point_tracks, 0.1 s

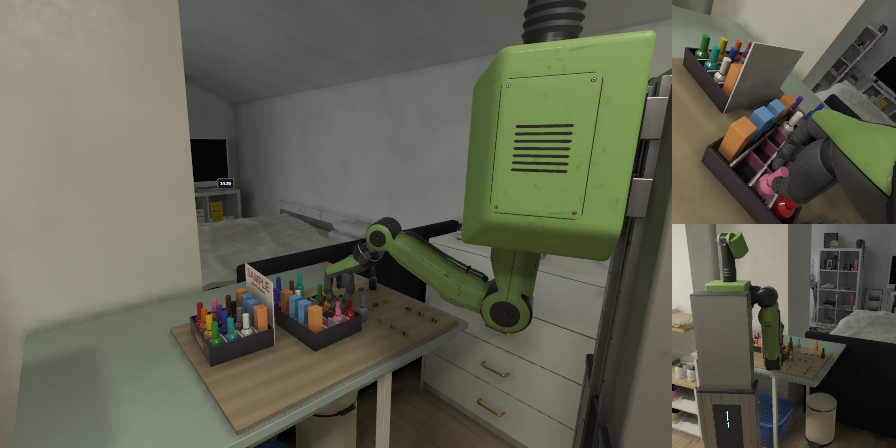R 8 198 905, -3 97 23, -82 -16 55, 6, tips 15 37 124, 24 57 125, 7 58 124, -10 42 56. Base. Camera 1310, 0 -98 -22
0: (339.8, 256.7, 0.877)
1: (342.5, 303.8, 0.898)
2: (333.8, 300.9, 0.912)
3: (0.015, 0.037, 0.124)
4: (0.024, 0.057, 0.125)
5: (0.007, 0.058, 0.124)
6: (-0.010, 0.042, 0.056)
base: (0.000, 0.000, 0.000)

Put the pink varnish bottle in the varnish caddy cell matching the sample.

0: (339.3, 257.1, 0.877)
1: (341.1, 303.8, 0.899)
2: (334.5, 301.6, 0.910)
3: (0.015, 0.036, 0.124)
4: (0.024, 0.056, 0.125)
5: (0.007, 0.057, 0.124)
